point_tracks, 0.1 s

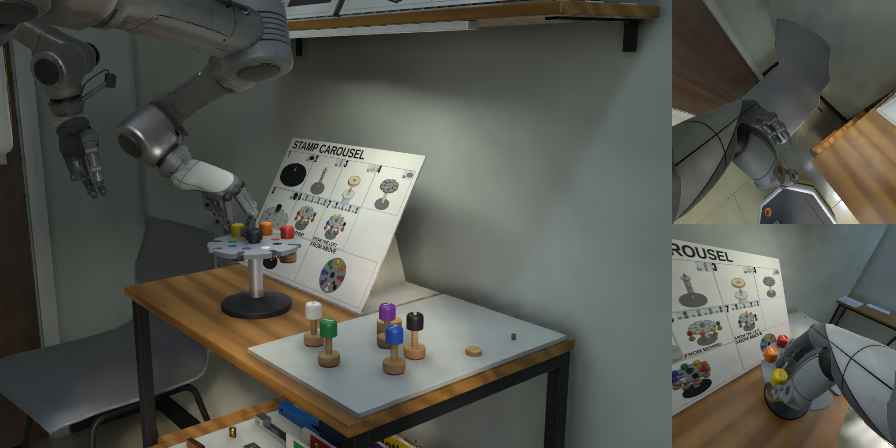R -182 5 1349, 24 83 50, 90 1 -43, 25, tips 15 30 134, 26 72 136, 7 71 135, -11 47 60. L -466 -78 1453, 38 91 -14, 36 -29 -89, 49, tips 13 -18 134, 26 -84 136, 7 -84 136, -11 -43 72. Base. Camera 1238, -1 -98 -22
0: (214.4, 168.5, 1.289)
1: (224.9, 225.6, 1.359)
2: (245.8, 225.8, 1.339)
3: (0.015, 0.030, 0.134)
4: (0.026, 0.072, 0.136)
5: (0.007, 0.071, 0.135)
6: (-0.011, 0.047, 0.060)
10: (77.4, 128.3, 1.471)
11: (99.0, 176.9, 1.423)
12: (96.3, 188.9, 1.484)
13: (0.013, -0.018, 0.134)
14: (0.026, -0.084, 0.136)
15: (0.007, -0.084, 0.136)
16: (-0.011, -0.043, 0.072)
base: (0.000, 0.000, 0.000)

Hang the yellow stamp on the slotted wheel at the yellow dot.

0: (214.3, 168.4, 1.289)
1: (222.9, 225.5, 1.361)
2: (247.7, 225.7, 1.337)
3: (0.015, 0.025, 0.134)
4: (0.026, 0.075, 0.135)
5: (0.007, 0.075, 0.135)
6: (-0.011, 0.044, 0.068)
10: (77.4, 128.3, 1.471)
11: (99.0, 177.0, 1.423)
12: (96.2, 188.9, 1.484)
13: (0.013, -0.019, 0.134)
14: (0.026, -0.084, 0.135)
16: (-0.011, -0.044, 0.072)
